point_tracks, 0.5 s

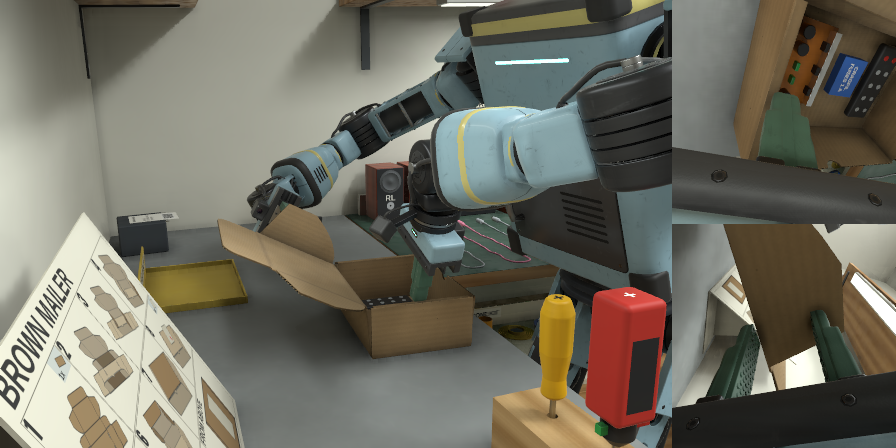R -91 9 1075, 22 23 -95, 46 -88 -10, 43. L 122 98 911, -8 84 54, -29 -54 79, 0. Base. Camera 1230, -3 -97 -24
0: (273.4, 213.5, 1.189)
1: (273.9, 244.5, 1.078)
2: (290.6, 212.3, 1.072)
10: (431.3, 221.7, 0.846)
11: (415.4, 286.1, 0.919)
12: (420.8, 294.6, 0.903)
base: (0.000, 0.000, 0.000)

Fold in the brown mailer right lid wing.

0: (273.6, 219.3, 1.162)
1: (274.9, 249.8, 1.051)
2: (290.0, 220.7, 1.045)
10: (431.0, 225.1, 0.847)
11: (415.5, 289.3, 0.920)
12: (421.0, 297.9, 0.904)
